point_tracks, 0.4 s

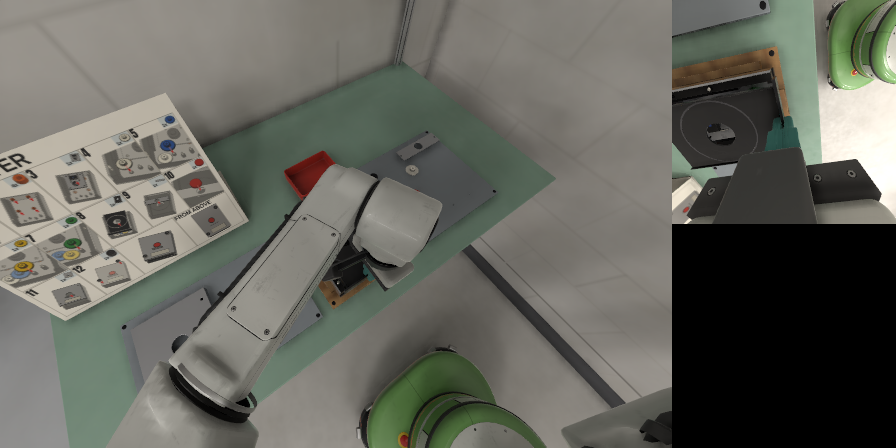R 72 94 476, 0 44 90, 56 75 -36, 3. Base. Head -34 64. Camera 542, 0 -44 -90
0: (382.2, 250.1, 0.368)
1: (367.9, 265.8, 0.480)
2: (375.0, 275.4, 0.472)
base: (0.000, 0.000, 0.000)
head: (-0.602, 1.119)

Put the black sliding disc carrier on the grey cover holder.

0: (383.0, 248.6, 0.362)
1: (368.7, 265.4, 0.474)
2: (375.0, 273.8, 0.466)
